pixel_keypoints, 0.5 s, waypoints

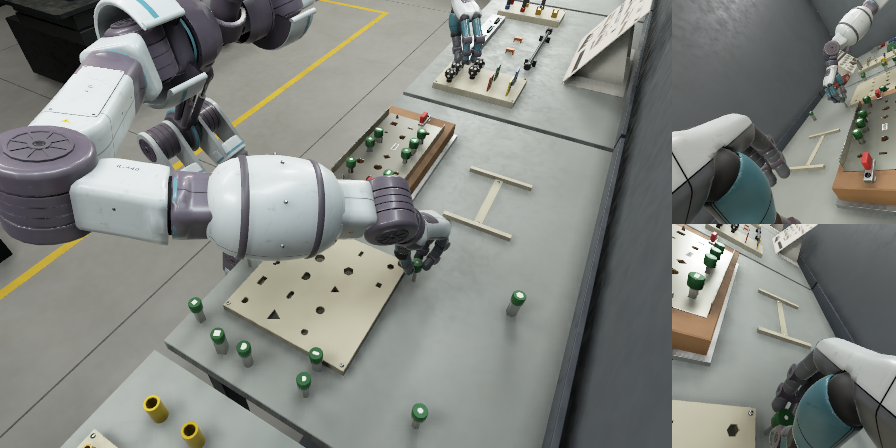R 159 77 860, 0 70 71, 82 -41 40, 15, tips 22 41 153, 34 76 154, 9 75 154. L 358 -474 1225, 7 93 36, -14 -35 92, 50, tips 21 -23 154, 30 -93 154, 6 -93 154. Base. Camera 1567, 0 -70 -71

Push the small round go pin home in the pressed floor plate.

R590437472577512478584506471t501512497i499494498m499494498 L627178500621248497629248504t500500500 B500500500
